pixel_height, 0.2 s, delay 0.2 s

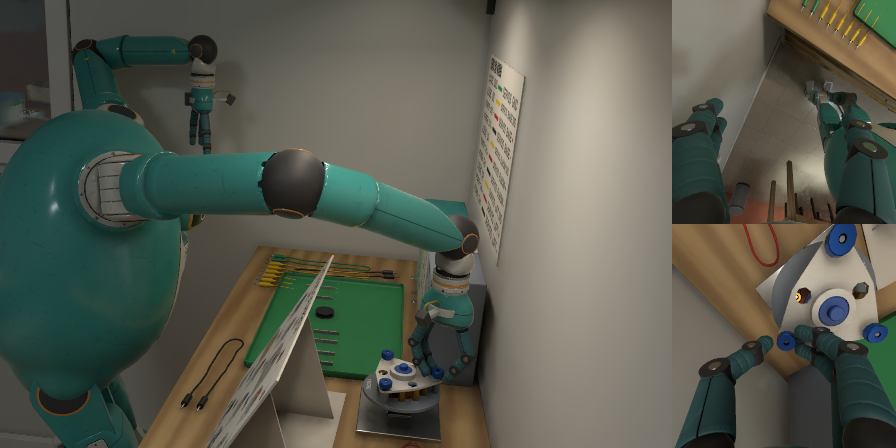R 214 590 1059, 0 100 0, -79 0 61, 23, tips 0 -21 145, 12 19 147, -12 20 147. L -311 393 1760, 0 100 0, 34 0 -94, 126, tips 0 75 145, 12 -74 147, -12 -74 147. Base. Camera 691, 2 31 95, 100 -7 0

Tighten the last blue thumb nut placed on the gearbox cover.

R438367101500401500501t500500500i500500500m500499500 L201145298 B500500500
